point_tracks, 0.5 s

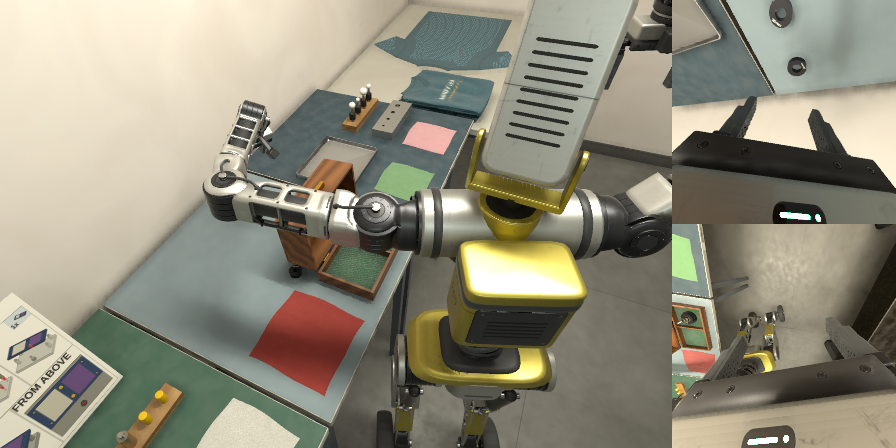R 613 -290 821, 6 68 73, 100 1 -10, 110. L -254 -205 1193, -23 31 92, -82 45 -35, 73. Base. Camera 910, -6 -68 -73
0: (668.8, 18.3, 0.733)
1: (603.0, 81.1, 0.827)
2: (671.3, 79.7, 0.815)
10: (250.1, 132.5, 1.082)
11: (234.5, 159.7, 1.176)
12: (262.6, 147.4, 1.209)
base: (0.000, 0.000, 0.000)

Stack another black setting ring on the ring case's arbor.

0: (668.8, 18.4, 0.733)
1: (603.0, 81.1, 0.827)
2: (671.4, 79.7, 0.814)
10: (242.4, 151.3, 1.164)
11: (228.3, 175.3, 1.258)
12: (254.5, 163.1, 1.292)
